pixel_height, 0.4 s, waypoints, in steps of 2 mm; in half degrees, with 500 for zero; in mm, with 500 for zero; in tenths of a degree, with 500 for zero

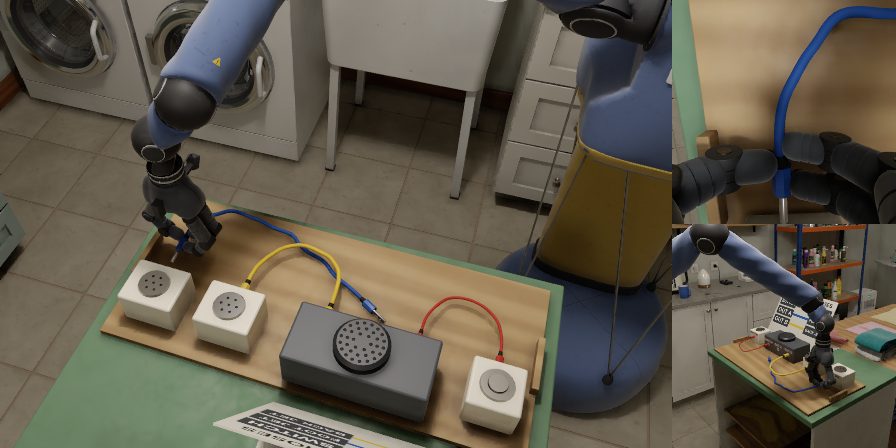R -272 958 749, 0 100 1, 91 0 -42, 5, tips 0 -17 158, 15 7 161, -15 15 161. Base. Camera 1858, 0 77 64, 100 -1 0

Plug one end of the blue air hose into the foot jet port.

R188241451500482499495t500516491i500486491m500486493 B500500500
